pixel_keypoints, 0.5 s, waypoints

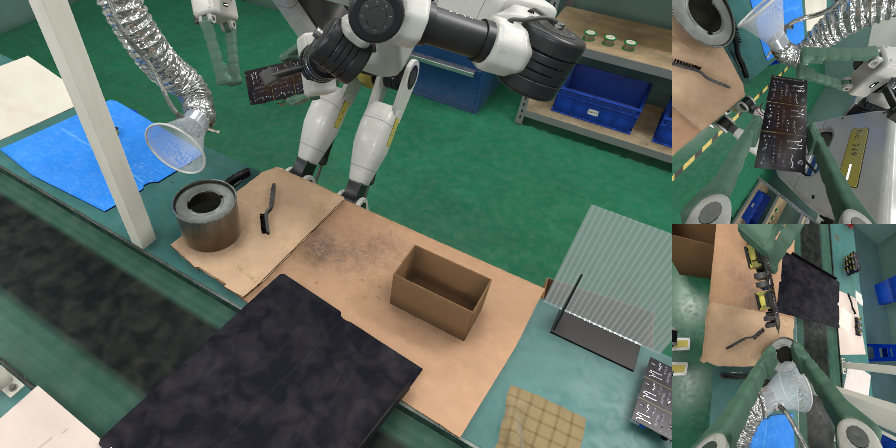R -220 -299 1057, 16 97 15, -34 20 -92, 22. L -84 -284 1006, -37 -10 93, -14 -98 -16, 67. Camera 1658, 0 -69 -72

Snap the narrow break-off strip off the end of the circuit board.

R388198497404289497394287497 L476265500453251500459311499
